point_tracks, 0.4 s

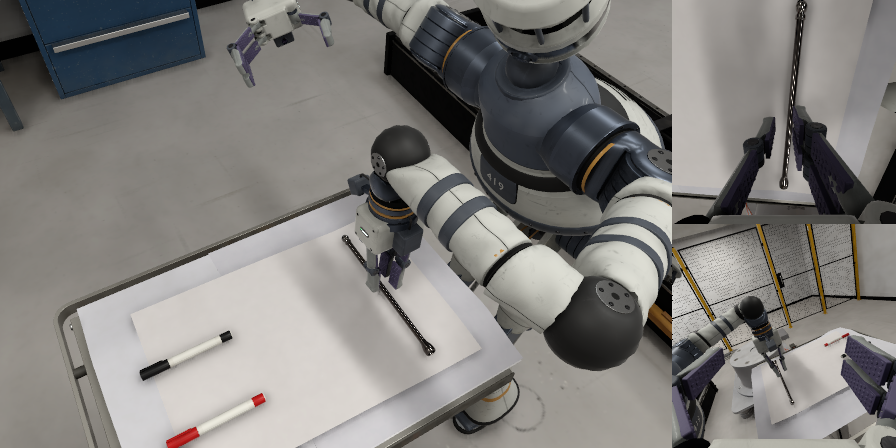R -72 -242 852, 24 76 -60, -93 36 10, 120. L 67 75 844, -3 67 74, 83 -39 39, 19. Camera 1512, -1 -67 -74
0: (272.4, 13.6, 0.925)
1: (330.4, 39.3, 0.846)
2: (242.9, 76.4, 0.859)
10: (389.6, 218.6, 0.755)
11: (391.8, 269.0, 0.852)
12: (370.3, 280.5, 0.836)

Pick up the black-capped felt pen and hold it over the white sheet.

10: (369.3, 217.0, 0.726)
11: (365.2, 264.8, 0.828)
12: (348.0, 281.1, 0.806)
